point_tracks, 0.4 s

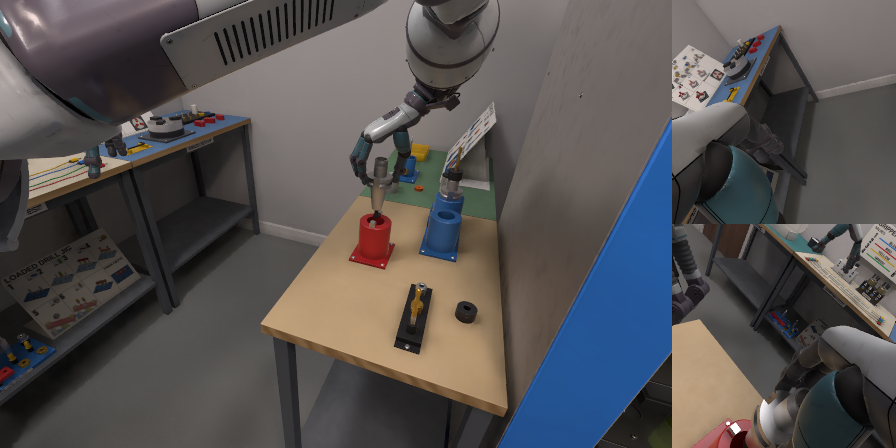R 108 -118 802, -2 87 50, -100 0 -5, 54, tips 21 21 153, 34 95 155, 9 95 155. L -520 -147 747, -2 86 51, 20 50 -84, 119, tips 21 13 152, 30 -130 154, 6 -130 154. Base. Camera 538, 2 -86 -51
0: (384.1, 124.6, 0.742)
1: (394.2, 174.7, 0.804)
2: (364.2, 174.5, 0.801)
3: (0.021, 0.021, 0.153)
4: (0.034, 0.095, 0.155)
5: (0.009, 0.095, 0.155)
10: (86.6, 102.9, 0.686)
11: (92.9, 169.5, 0.689)
12: (117.0, 148.6, 0.806)
13: (0.021, 0.013, 0.152)
14: (0.030, -0.130, 0.154)
15: (0.006, -0.130, 0.154)
base: (0.000, 0.000, 0.000)

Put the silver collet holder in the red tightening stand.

0: (381.6, 155.3, 0.780)
1: (388.7, 200.8, 0.841)
2: (365.7, 200.8, 0.838)
3: (0.025, 0.059, 0.143)
4: (0.031, 0.074, 0.151)
5: (0.009, 0.076, 0.149)
10: (86.6, 102.9, 0.686)
11: (92.9, 169.5, 0.688)
12: (116.9, 148.6, 0.805)
